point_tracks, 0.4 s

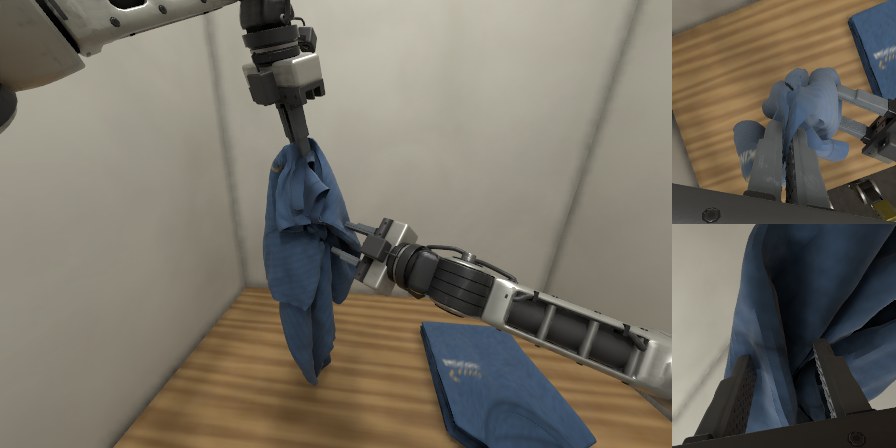R 18 30 438, -65 -23 72, -48 86 -16, 45. L -60 -130 383, 15 74 66, 77 33 -55, 5. Base. Head 3 18. Camera 620, 0 -95 -31
0: (397.7, 260.5, 0.351)
1: (352.4, 223.9, 0.443)
2: (336.4, 253.6, 0.432)
10: (276.6, 59.0, 0.304)
11: (304.6, 146.7, 0.376)
12: (294.3, 144.5, 0.390)
base: (0.000, 0.000, 0.000)
head: (0.054, 0.315)

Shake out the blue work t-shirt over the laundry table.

0: (398.7, 255.8, 0.353)
1: (349.1, 228.4, 0.442)
2: (342.1, 241.5, 0.438)
10: (276.6, 58.6, 0.303)
11: (304.5, 146.4, 0.376)
12: (294.7, 144.3, 0.389)
